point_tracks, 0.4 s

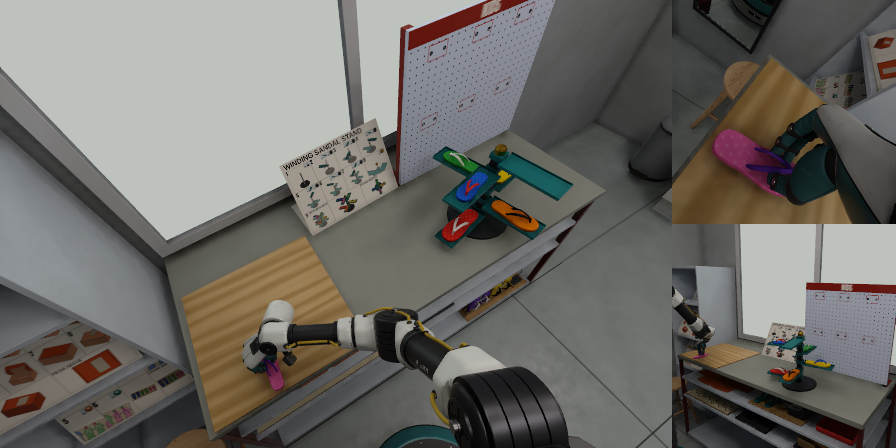R -209 418 963, 12 60 79, -87 45 -21, 13, tips 15 26 124, 24 55 126, 6 53 125, -10 40 60, -21 40 54. Base. Camera 1025, -12 -60 -79
0: (251.8, 351.7, 0.868)
1: (269.9, 360.3, 0.966)
2: (259.8, 366.3, 0.959)
3: (0.015, 0.026, 0.124)
4: (0.024, 0.055, 0.126)
5: (0.006, 0.053, 0.125)
6: (-0.010, 0.040, 0.060)
7: (-0.021, 0.040, 0.054)
base: (0.000, 0.000, 0.000)

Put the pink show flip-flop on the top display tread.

0: (246.3, 344.9, 0.836)
1: (263.9, 356.5, 0.932)
2: (257.7, 360.6, 0.927)
3: (0.016, 0.036, 0.122)
4: (0.022, 0.049, 0.124)
5: (0.006, 0.048, 0.123)
6: (-0.010, 0.041, 0.057)
7: (-0.021, 0.040, 0.052)
